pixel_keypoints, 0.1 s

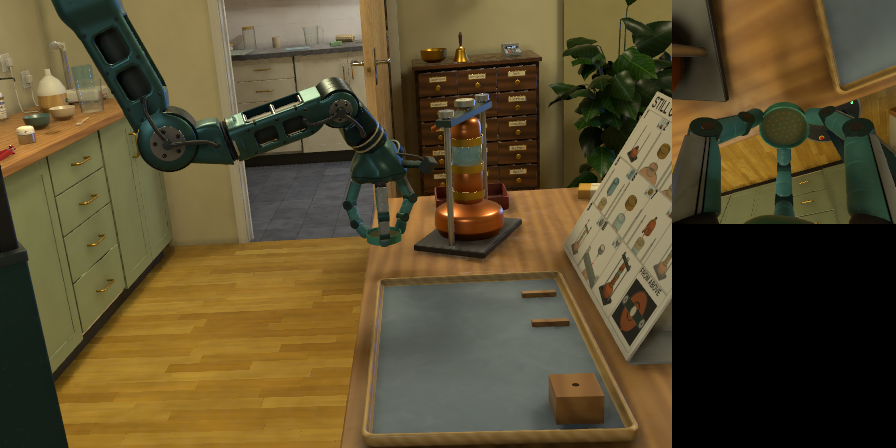R 79 12 1314, 9 95 30, -85 23 -48, 52, tips 0 -36 152, 31 18 152, -28 16 152. Base. Camera 484, -9 -95 -30

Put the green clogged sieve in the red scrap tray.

R541408492560505490531517495t500518494i477487490m521488491 B502500511
